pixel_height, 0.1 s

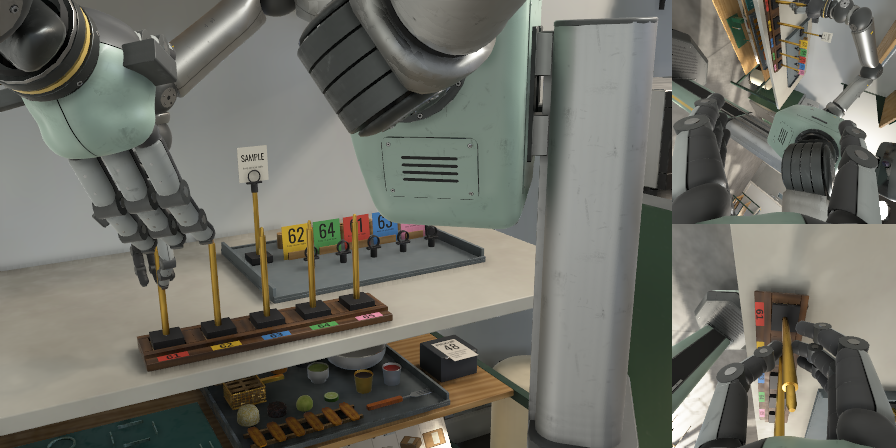R -304 389 1100, 0 100 0, -54 0 84, 7, tips 0 -9 144, 23 22 146, 0 15 145, -23 22 146. L -133 77 530, 18 47 86, -9 -87 49, 126, tips 0 76 145, 23 -74 147, 0 -74 147, -23 -74 147. Base. Camera 527, -1 27 96, 100 3 0

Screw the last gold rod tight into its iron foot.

R160277139500533500493t500511495i500499500m500489496r500499500 L164140450i500500500m500500500r500500500 B500500500
